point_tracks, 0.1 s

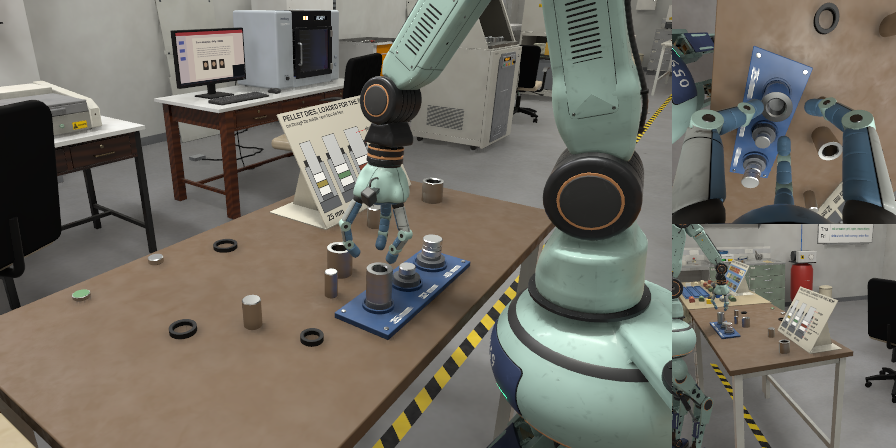R 69 43 894, -7 95 32, -67 -28 69, 54, tips 0 -35 147, 30 18 147, -30 18 147. Base. Camera 511, 0 -92 -39
0: (381.7, 180.2, 0.856)
1: (390.8, 254.6, 0.869)
2: (359.9, 241.2, 0.920)
3: (0.000, -0.035, 0.147)
4: (0.030, 0.018, 0.147)
5: (-0.030, 0.018, 0.147)
base: (0.000, 0.000, 0.000)

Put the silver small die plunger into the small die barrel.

0: (358.7, 174.7, 0.871)
1: (368.4, 246.7, 0.889)
2: (342.2, 235.0, 0.935)
3: (0.000, -0.031, 0.147)
4: (0.028, 0.016, 0.147)
5: (-0.027, 0.017, 0.147)
